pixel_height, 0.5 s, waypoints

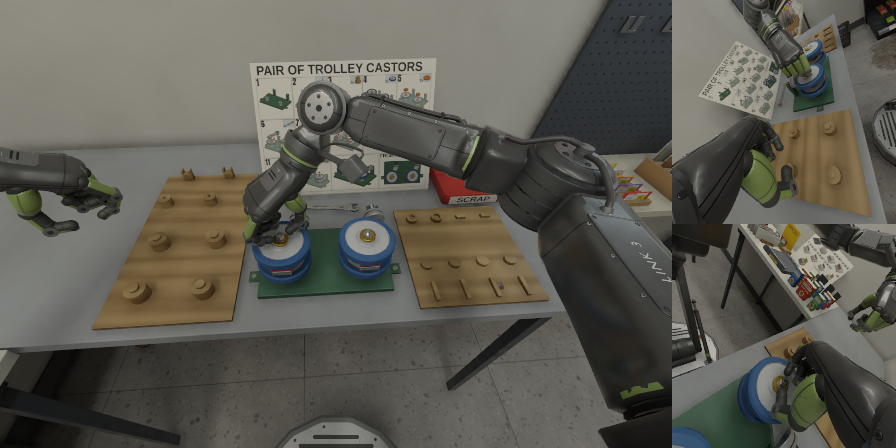R -95 380 307, 0 100 0, -86 0 -51, 10, tips 17 29 106, 18 65 108, 6 43 74, -10 41 66, -21 39 59. L -367 322 287, 0 100 1, -83 1 -56, 13, tips 18 -27 106, 17 -67 107, 6 -44 75, -10 -40 66, -22 -39 59. Base. Head 0 48. Camera 489, 0 75 67, 100 0 0

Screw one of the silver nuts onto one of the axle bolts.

R279238109500373500501t500501500i500501500m500500500r500500499l500500500 L092223167t500500500i500500500m500500500r500500500l500500500 B500500500 E501499
